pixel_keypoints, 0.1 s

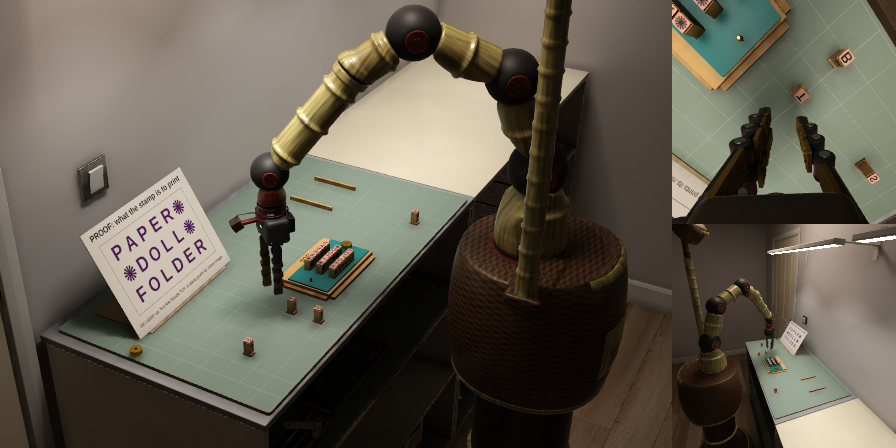R -136 128 2196, 1 86 51, 36 48 -80, 30. Base. Camera 2228, 0 -86 -51

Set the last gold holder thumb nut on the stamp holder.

R437515501436574501443591501 B509542501
